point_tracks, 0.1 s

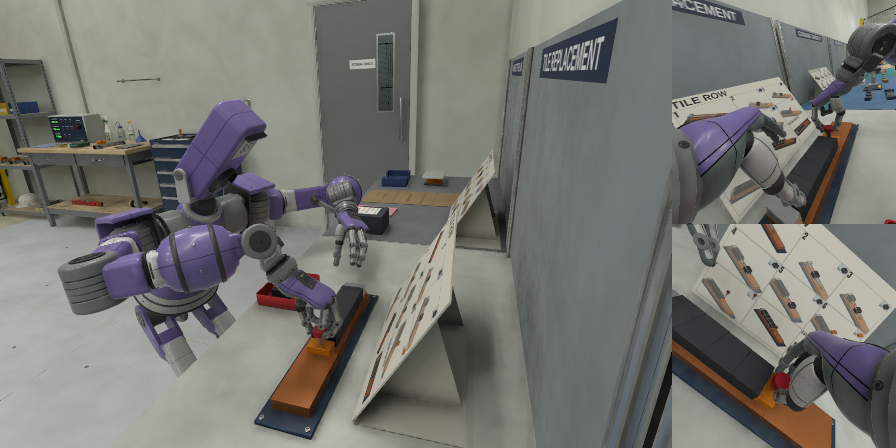R -36 216 802, 4 94 35, 97 5 -24, 20, tips 14 30 124, 25 65 125, 5 65 125, -10 41 59. L 25 92 971, -13 97 -18, -46 10 88, 86, tips 15 4 124, 24 -97 126, 7 -97 125, -10 -40 66. Base. Camera 561, -5 -94 -35
0: (314.0, 276.2, 0.760)
1: (308.3, 327.1, 0.806)
2: (326.8, 329.2, 0.797)
3: (0.014, 0.030, 0.124)
4: (0.025, 0.065, 0.125)
5: (0.005, 0.065, 0.125)
6: (-0.010, 0.041, 0.059)
10: (351.0, 213.3, 0.992)
11: (335.1, 260.3, 1.017)
12: (355.8, 259.7, 0.924)
13: (0.015, 0.004, 0.124)
14: (0.024, -0.097, 0.126)
15: (0.007, -0.097, 0.125)
16: (-0.010, -0.040, 0.066)
base: (0.000, 0.000, 0.000)

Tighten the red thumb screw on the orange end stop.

0: (314.6, 276.2, 0.761)
1: (313.6, 325.6, 0.811)
2: (322.6, 330.3, 0.794)
3: (0.017, 0.044, 0.120)
4: (0.022, 0.058, 0.123)
5: (0.006, 0.059, 0.123)
6: (-0.010, 0.042, 0.057)
10: (351.0, 213.3, 0.992)
11: (335.1, 260.3, 1.018)
12: (355.8, 259.7, 0.924)
13: (0.015, 0.004, 0.125)
15: (0.007, -0.098, 0.125)
16: (-0.010, -0.041, 0.065)
